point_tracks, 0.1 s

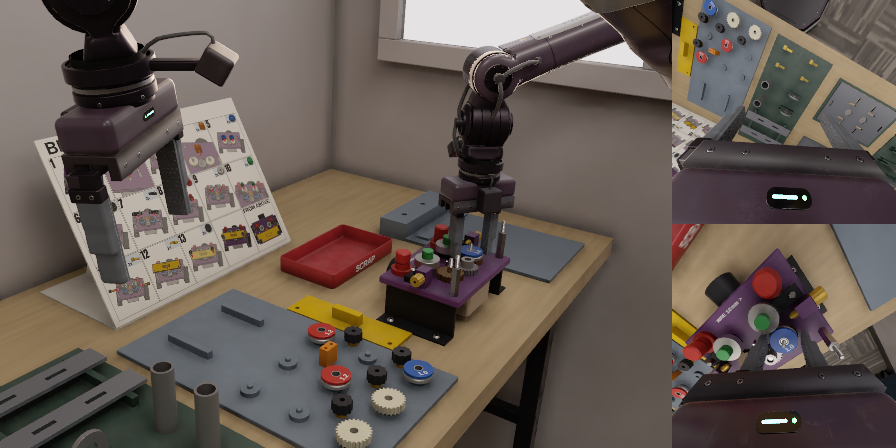R 219 40 1124, -3 93 38, 93 -11 34, 47. L -162 7 597, 8 88 46, -23 46 -86, 110. Base. Camera 541, 3 -93 -38
0: (477.6, 177.7, 1.079)
1: (451.6, 250.4, 1.112)
2: (487.4, 245.4, 1.136)
10: (116.6, 96.4, 0.542)
11: (109.3, 270.3, 0.541)
12: (179.2, 198.3, 0.653)
base: (0.000, 0.000, 0.000)

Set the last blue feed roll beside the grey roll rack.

0: (477.8, 177.9, 1.078)
1: (451.7, 250.4, 1.112)
2: (487.4, 245.4, 1.136)
10: (116.7, 96.4, 0.542)
11: (109.4, 270.3, 0.541)
12: (179.3, 198.4, 0.652)
